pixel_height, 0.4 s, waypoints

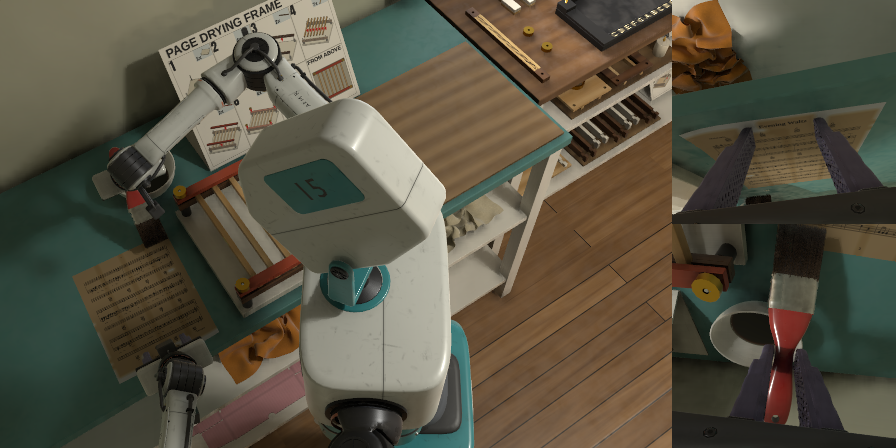R -451 1292 951, -28 83 49, -87 0 -49, 23. L -361 1420 634, -33 76 56, -86 0 -50, 66. Base. Camera 1438, -1 84 55, 100 2 0

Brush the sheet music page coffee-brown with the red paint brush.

R140209111478499488487 L166350013499500499500 B500500500
